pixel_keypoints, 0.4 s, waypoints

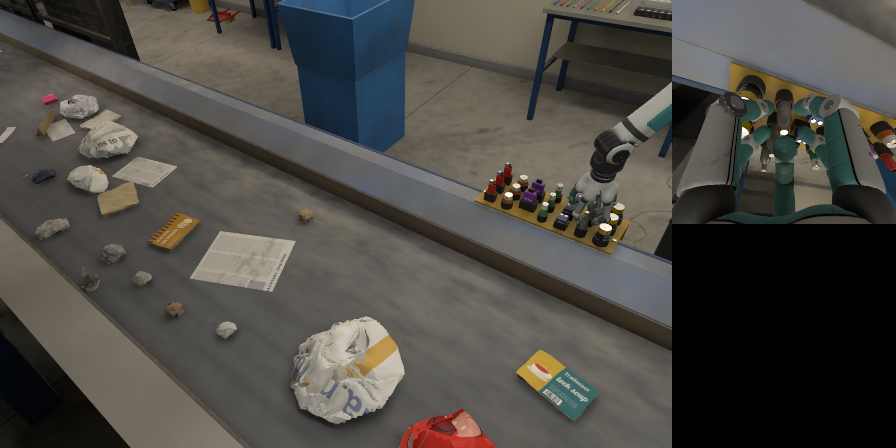R 719 -31 1392, 14 64 76, -28 -71 65, 38, tips 0 -33 146, 31 -10 147, 15 22 147, 13 -17 93, -25 -8 147. Base. Camera 1189, -8 -74 -66

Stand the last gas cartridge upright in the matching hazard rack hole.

R759406458753465461742447458t500500500i500500500m500500500r500500500l500500500
